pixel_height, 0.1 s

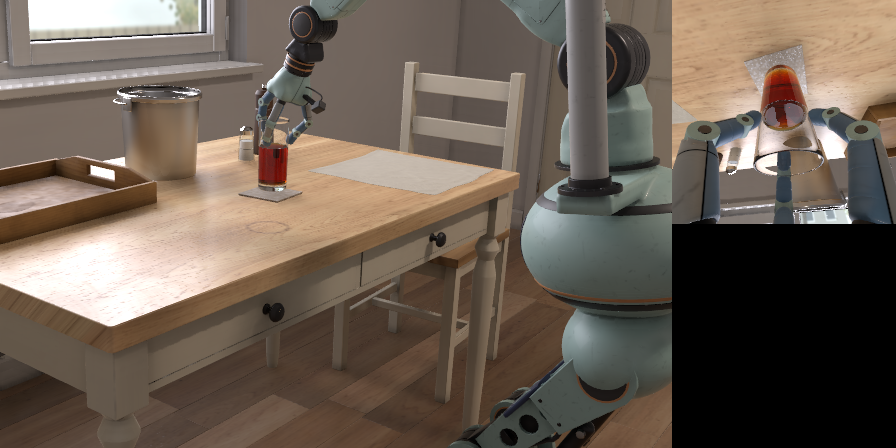R -115 346 1814, -30 93 21, -93 -24 -29, 58, tips 0 -36 146, 34 19 146, -31 18 146. Camera 478, 1 28 96, 100 -4 0

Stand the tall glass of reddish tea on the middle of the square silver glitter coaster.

R273134131500500500485t501522492i470484487m527487489
